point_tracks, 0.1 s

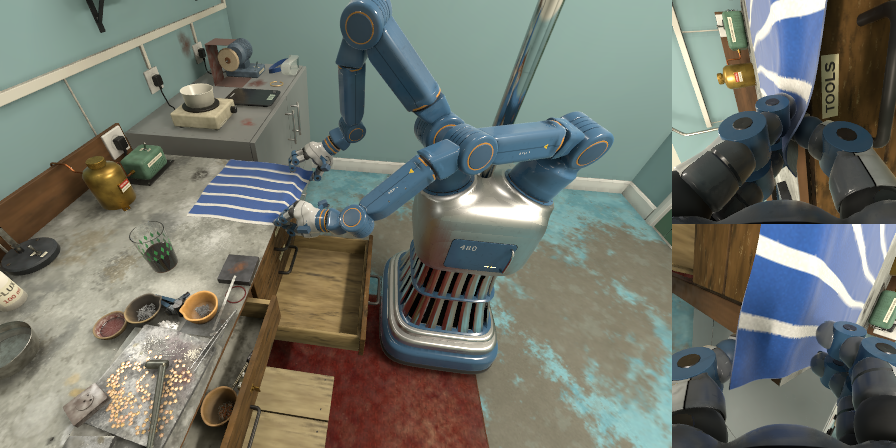R -114 -176 1026, -75 55 36, -64 -48 -60, 46, tips 0 -34 116, 15 34 117, -15 34 118. L -145 -12 843, -90 -3 43, 25 77 59, 0, tips 0 12 115, 17 0 116, -16 -2 117. Camera 1342, 1 -73 -69
0: (327.6, 146.9, 0.983)
1: (307.6, 175.6, 1.045)
2: (293.7, 164.2, 1.006)
3: (0.000, -0.034, 0.116)
4: (0.015, 0.034, 0.117)
5: (-0.015, 0.034, 0.118)
10: (320.8, 219.7, 0.791)
11: (283.4, 221.3, 0.849)
12: (280.8, 215.6, 0.837)
13: (0.000, 0.012, 0.115)
14: (0.017, 0.000, 0.116)
15: (-0.016, -0.002, 0.117)

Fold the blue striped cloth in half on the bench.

0: (327.9, 144.9, 0.976)
1: (308.0, 173.6, 1.039)
2: (295.6, 164.0, 1.006)
3: (0.000, -0.028, 0.116)
4: (0.015, 0.029, 0.117)
5: (-0.015, 0.029, 0.118)
10: (320.7, 219.6, 0.792)
11: (283.3, 221.3, 0.849)
12: (280.7, 215.6, 0.837)
13: (0.000, 0.006, 0.111)
14: (0.015, 0.004, 0.114)
15: (-0.015, 0.003, 0.113)
